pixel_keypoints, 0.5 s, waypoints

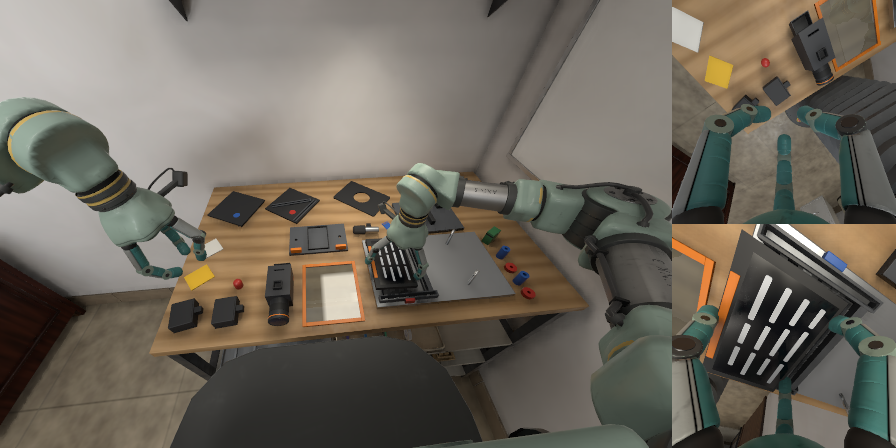R 169 92 651, 0 69 72, 100 -6 5, 121, tips 0 -83 145, 53 32 147, -52 32 148. L -278 62 453, 21 66 72, 97 -22 -8, 36, tips 0 26 147, 22 -13 146, -23 -13 147. Base. Head -6 46. Camera 1367, 0 -69 -72

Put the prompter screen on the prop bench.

R571493471539545477587538471t500522505i494485500m506484500 L298481501365544500335553501t500500500i500500500m500500500 B500500500 E500499
